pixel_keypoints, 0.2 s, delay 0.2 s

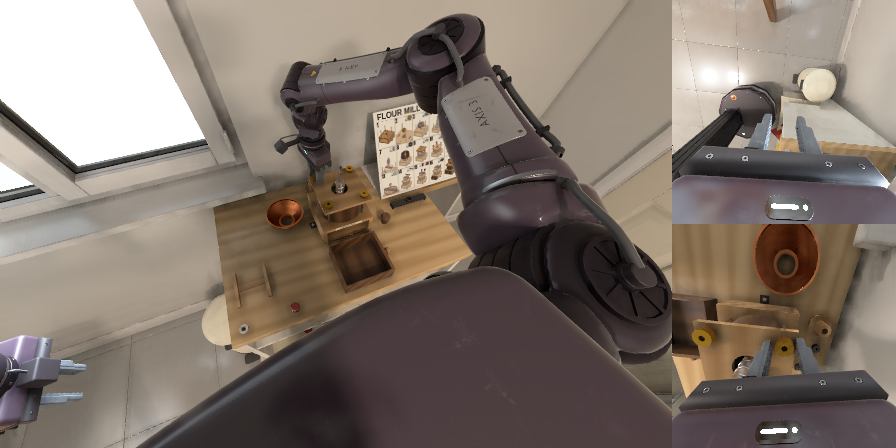R -61 -146 748, 0 55 83, -55 -70 47, 35. L -453 275 418, -1 55 83, -39 -77 51, 35. Base. Head -33 56. Camera 713, 0 -56 -83

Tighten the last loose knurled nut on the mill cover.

R476380500482432508477423492 L156736500 B500500500
